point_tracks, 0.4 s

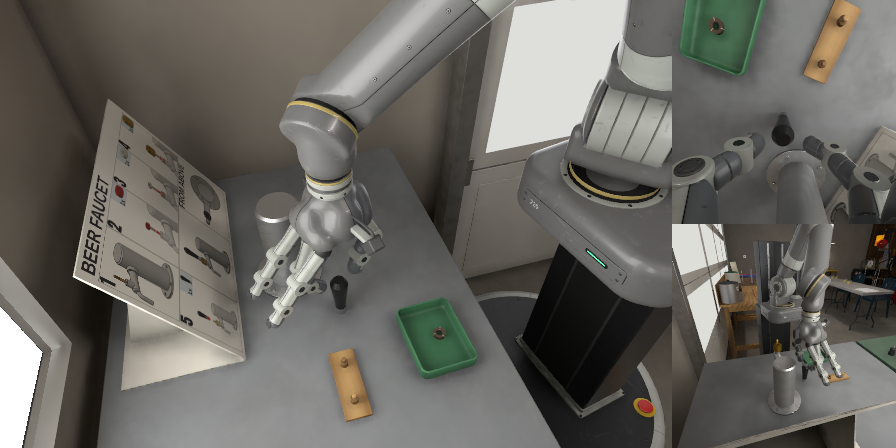R 2 76 746, 5 71 70, -84 42 -36, 42, tips 0 -33 176, 30 125 157, 0 32 178, -30 125 156. Camera 678, -6 -71 -70
0: (331.6, 215.9, 0.662)
1: (352.5, 262.6, 0.758)
2: (319.3, 280.5, 0.735)
3: (0.000, -0.033, 0.176)
4: (0.030, 0.125, 0.157)
5: (0.000, 0.032, 0.178)
6: (-0.030, 0.125, 0.156)

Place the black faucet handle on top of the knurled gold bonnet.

0: (333.4, 229.9, 0.681)
1: (353.5, 273.8, 0.776)
2: (321.2, 291.6, 0.754)
3: (0.000, -0.034, 0.175)
